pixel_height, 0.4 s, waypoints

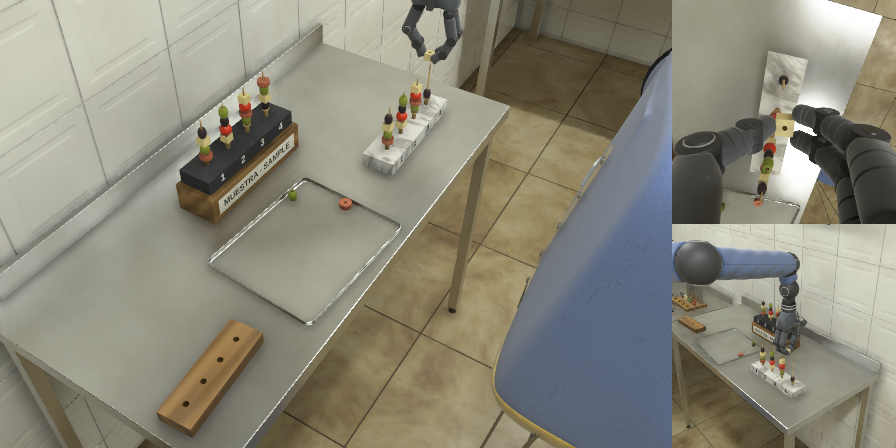R 222 861 1436, 0 100 -1, 92 0 -39, 14, tips 0 -19 176, 15 18 178, -15 18 178. Base. Camera 1070, 0 71 71, 100 0 0

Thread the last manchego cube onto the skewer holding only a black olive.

R432044207501517499486t500505498i500496499m500496499 B500500500
